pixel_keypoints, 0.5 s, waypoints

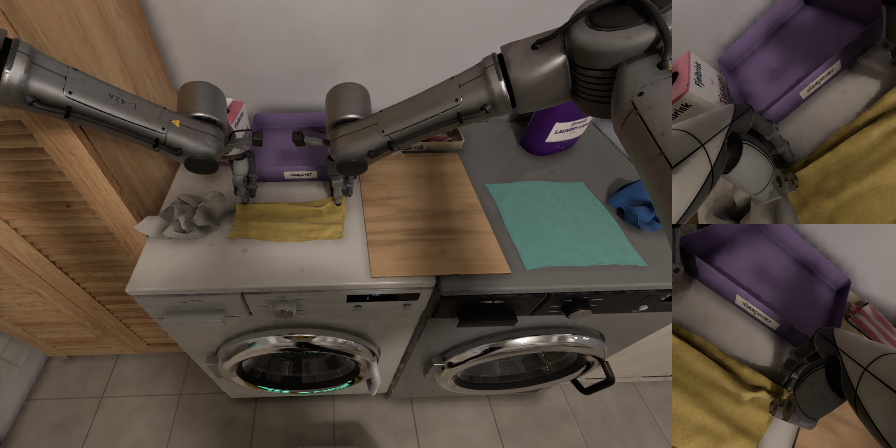R 4 -64 732, 0 85 53, 0 -53 85, 18, tips 16 34 134, 25 68 135, 6 67 136, -11 68 131. L -201 -66 732, -1 85 53, -3 53 -85, 14, tips 16 -35 134, 25 -66 135, 6 -66 135, -11 -67 131. Base. Head 0 49. Camera 548, 0 -65 -76

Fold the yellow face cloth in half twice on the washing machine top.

R501367405501454441501431451t499492500i500508500m500508500r500508500 L393366404402453438408430452t499509500i500490500m500491500r500491500 B500500500
